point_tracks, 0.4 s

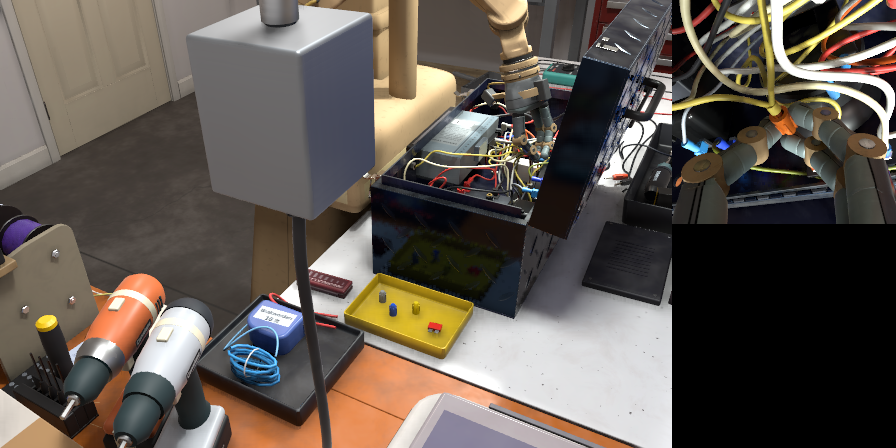R 330 -117 1068, 28 93 24, 79 -37 50, 0, tips 0 -8 122, 10 9 124, -10 4 122. Camera 647, -5 -84 -54
0: (521.1, 79.9, 1.039)
1: (532.7, 153.7, 1.063)
2: (540.5, 149.9, 1.073)
3: (0.000, -0.008, 0.122)
4: (0.010, 0.009, 0.124)
5: (-0.010, 0.004, 0.122)

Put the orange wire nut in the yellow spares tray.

0: (514.1, 87.7, 1.015)
1: (532.7, 156.1, 1.063)
2: (540.5, 149.4, 1.070)
3: (0.000, -0.003, 0.120)
4: (0.010, 0.002, 0.121)
5: (-0.010, 0.002, 0.122)
